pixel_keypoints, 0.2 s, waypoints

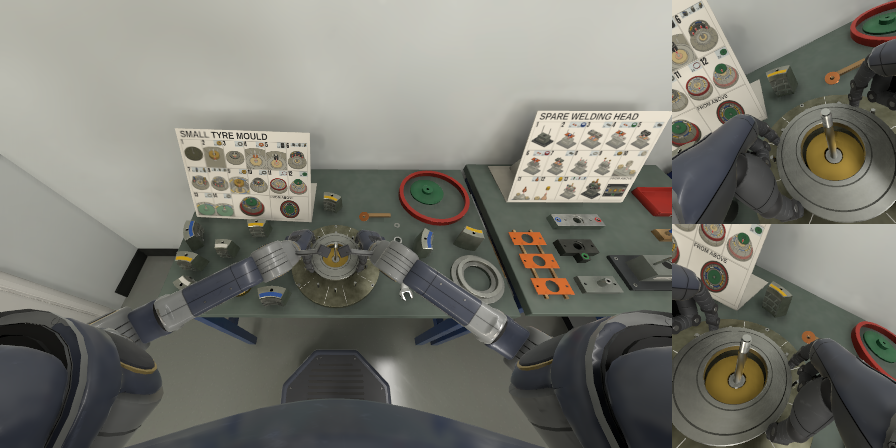R 61 93 713, -25 54 80, 3 -83 56, 52, tips 7 2 124, 11 94 125, 6 45 63, -10 43 56, -22 42 51. L -66 91 714, 26 54 80, 1 83 -56, 53, tips 9 0 124, 12 -93 125, 6 -45 63, -10 -43 56, -22 -41 50. Base. Head 0 56. Camera 704, 0 -56 -83

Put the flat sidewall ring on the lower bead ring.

R531521514516563517516537506t508513501i504486501m500500500r500500500l501499501 L466520514481562516482536505t507489501i504514502r500500500l501500501 B500500500
